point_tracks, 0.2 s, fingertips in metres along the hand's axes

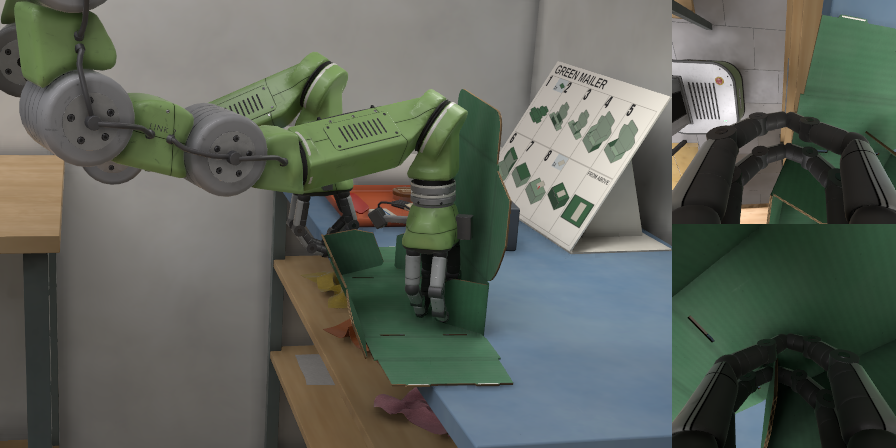R 133 115 1517, 3 96 26, 37 -26 89, 0, tips 18 -2 145, 18 7 145, -18 -5 141, -18 -18 142. L -19 38 1703, 3 96 27, 97 -9 22, 0, tips 18 6 140, 18 -3 140, -18 -3 139, -18 6 140. Base. Camera 531, 5 -96 -27
0: (432.4, 222.7, 1.485)
1: (430.7, 310.5, 1.508)
2: (435.0, 305.7, 1.526)
3 thumb: (0.018, -0.002, 0.145)
4 index: (0.018, 0.007, 0.145)
5 middle: (-0.018, -0.005, 0.141)
6 ring: (-0.018, -0.018, 0.142)
10: (319.4, 171.2, 1.670)
11: (328.6, 247.5, 1.705)
12: (315.8, 248.8, 1.701)
13 thumb: (0.018, 0.006, 0.140)
14 index: (0.018, -0.003, 0.140)
15 middle: (-0.018, -0.003, 0.139)
16 ring: (-0.018, 0.006, 0.140)
base: (0.000, 0.000, 0.000)

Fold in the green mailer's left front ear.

0: (435.5, 225.3, 1.486)
1: (434.1, 312.9, 1.509)
2: (438.3, 308.0, 1.527)
3 thumb: (0.018, 0.026, 0.125)
4 index: (0.018, -0.036, 0.113)
5 middle: (-0.018, -0.034, 0.118)
6 ring: (-0.018, 0.015, 0.125)
10: (324.5, 173.9, 1.656)
11: (333.5, 250.7, 1.691)
12: (320.6, 252.0, 1.687)
13 thumb: (0.018, -0.011, 0.132)
14 index: (0.018, 0.021, 0.125)
15 middle: (-0.018, 0.021, 0.125)
16 ring: (-0.018, -0.021, 0.124)
base: (0.000, 0.000, -0.001)
